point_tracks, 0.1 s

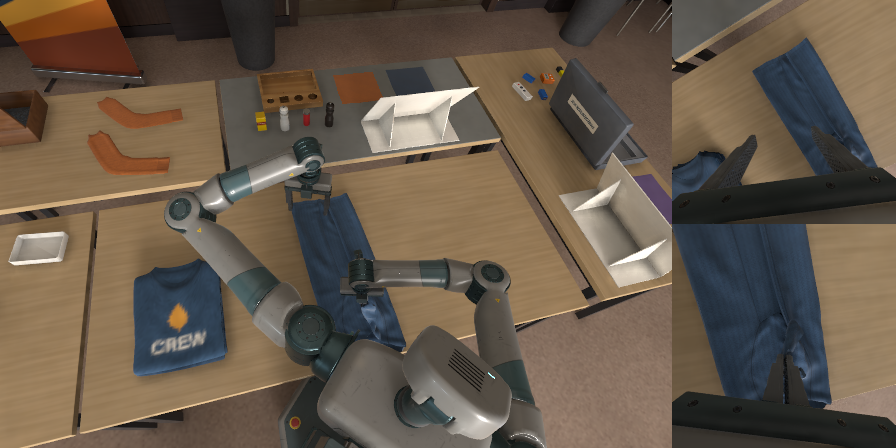R 90 255 1206, 8 46 88, 100 1 -10, 4. L -88 -50 1135, -7 49 87, 99 13 1, 99. Base. Camera 1253, 7 -50 -86
0: (361.1, 287.9, 1.100)
1: (358.2, 298.5, 1.207)
2: (365.2, 298.7, 1.205)
10: (307.4, 185.3, 1.031)
11: (325.9, 209.7, 1.136)
12: (288.5, 204.8, 1.135)
base: (0.000, 0.000, 0.000)

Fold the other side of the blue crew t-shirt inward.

0: (351.3, 290.6, 1.113)
1: (350.7, 300.3, 1.221)
2: (357.3, 300.9, 1.217)
10: (307.4, 185.3, 1.031)
11: (325.9, 209.7, 1.135)
12: (288.6, 204.8, 1.134)
